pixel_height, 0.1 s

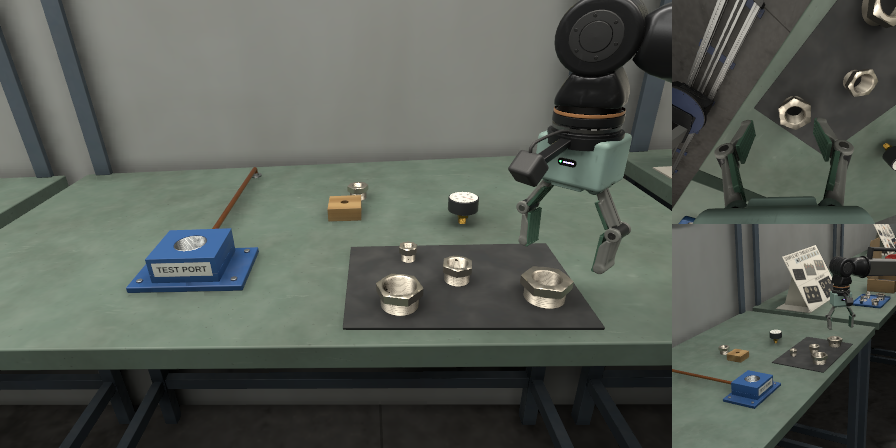R 244 268 450, 0 100 0, -60 0 80, 74. Base. Camera 354, -3 44 90, 100 6 0

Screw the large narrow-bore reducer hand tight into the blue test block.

R551247075500495500500
